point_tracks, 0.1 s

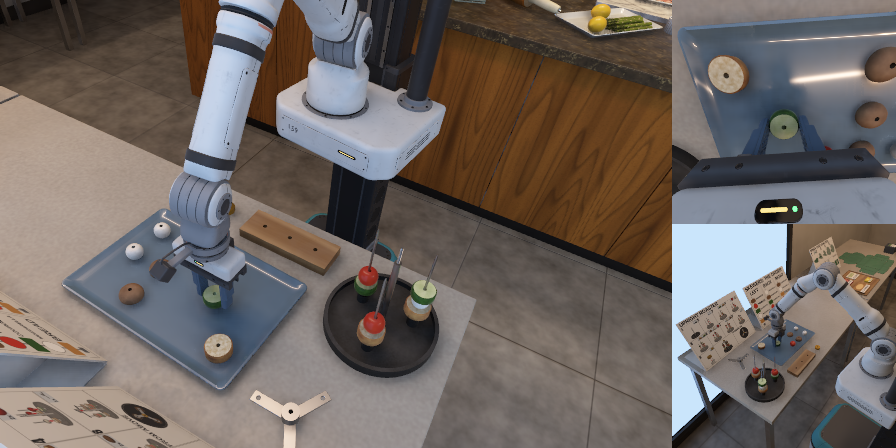R -213 123 810, -10 71 70, -87 -40 28, 42. Base. Camera 708, 10 -71 -70
0: (207.3, 246.8, 0.726)
1: (228.0, 300.9, 0.801)
2: (199.7, 285.4, 0.818)
base: (0.000, 0.000, 0.000)

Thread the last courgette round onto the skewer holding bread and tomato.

0: (207.5, 234.1, 0.707)
1: (227.9, 290.4, 0.782)
2: (200.5, 275.6, 0.798)
